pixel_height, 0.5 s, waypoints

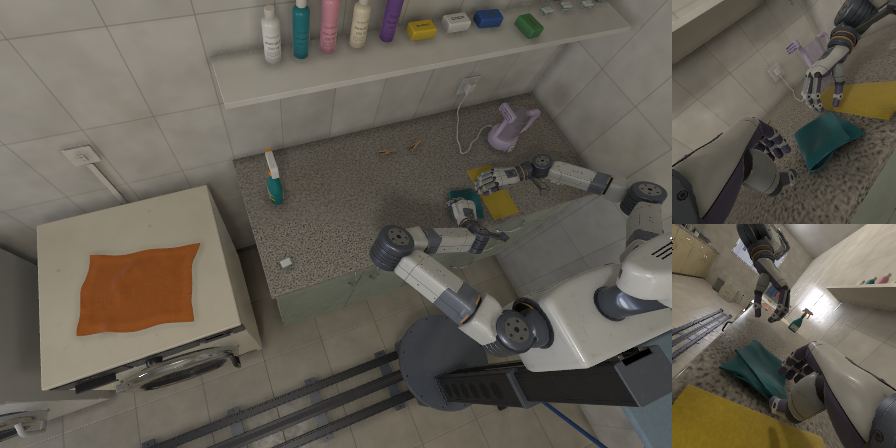R 693 1149 705, -48 87 -10, -85 -49 -18, 34, tips 15 22 124, 21 72 125, 4 72 125, -12 72 121, -28 75 109. L 560 1107 583, 6 94 34, -7 34 -94, 24, tips 15 -28 124, 21 -67 126, 4 -67 125, -13 -67 122, -28 -69 109. Base. Camera 1196, 9 90 42, 100 -10 0

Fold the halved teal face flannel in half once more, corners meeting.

R482191047500500501501t500500500i500500500m500500500l500500500 L474216034532509499501t500500500i500500500m500500500r500500500l500500500
